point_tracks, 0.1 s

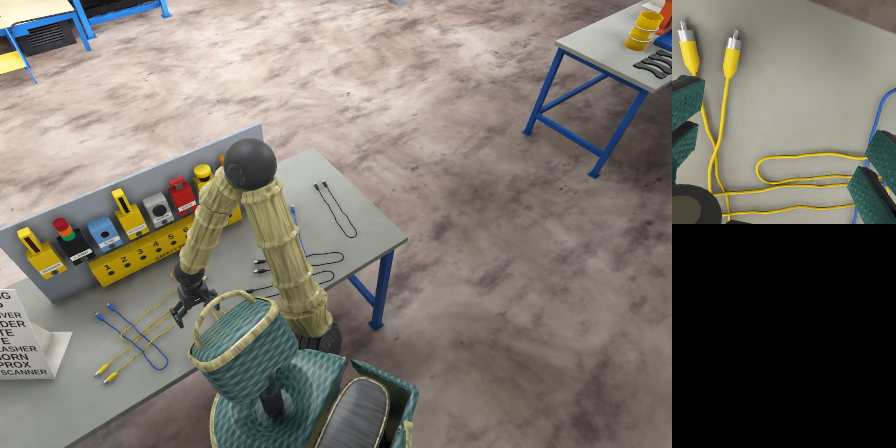R -456 295 1469, -12 69 72, -80 36 -48, 112. Base. Camera 1433, 1 -65 -76
0: (192.5, 291.5, 1.383)
1: (215.1, 303.6, 1.501)
2: (177.1, 322.0, 1.437)
base: (0.000, 0.000, 0.000)

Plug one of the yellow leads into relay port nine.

0: (198.4, 286.4, 1.393)
1: (222.8, 296.2, 1.512)
2: (186.6, 316.9, 1.455)
